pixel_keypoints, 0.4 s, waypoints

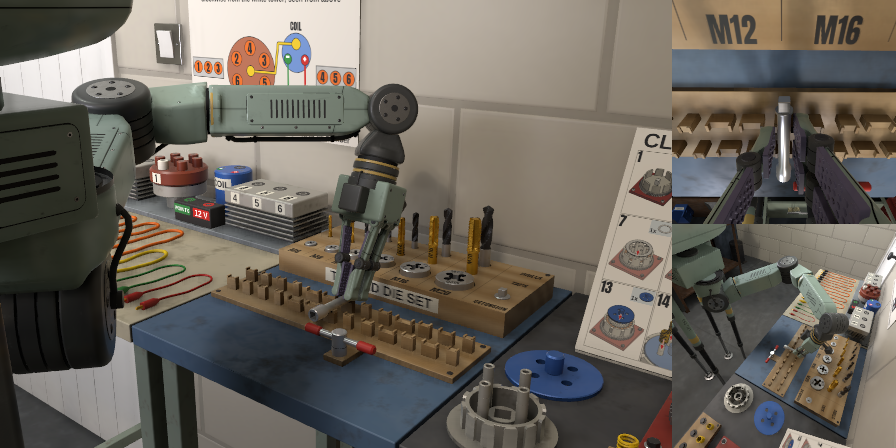R 18 85 959, -22 97 1, 79 19 -58, 16. Base. Camera 416, 1 -95 -30

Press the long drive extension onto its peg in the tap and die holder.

R532464501507588496518594506 B500500500
